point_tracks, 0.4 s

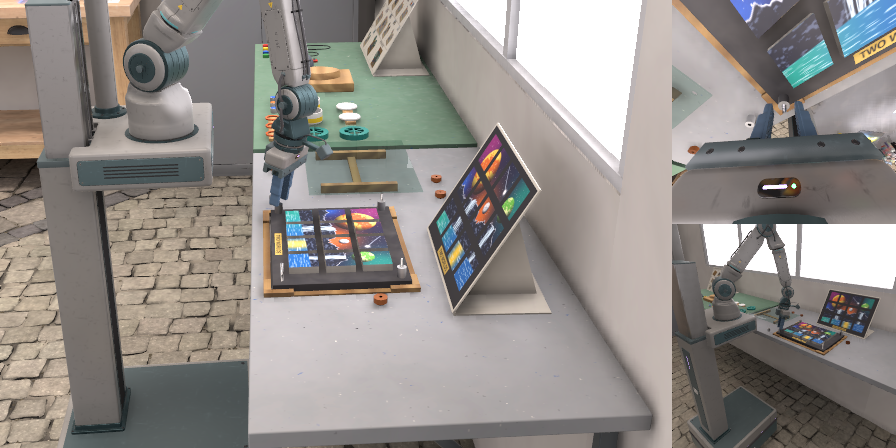R -122 -59 1983, -19 86 48, -43 37 -82, 30. Base. Camera 822, 0 -91 -41
0: (287.4, 145.9, 1.925)
1: (283.9, 191.8, 2.004)
2: (272.7, 199.8, 1.963)
base: (0.000, 0.000, 0.000)

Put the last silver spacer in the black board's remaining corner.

0: (284.3, 119.9, 1.933)
1: (281.6, 166.3, 2.013)
2: (269.4, 174.4, 1.969)
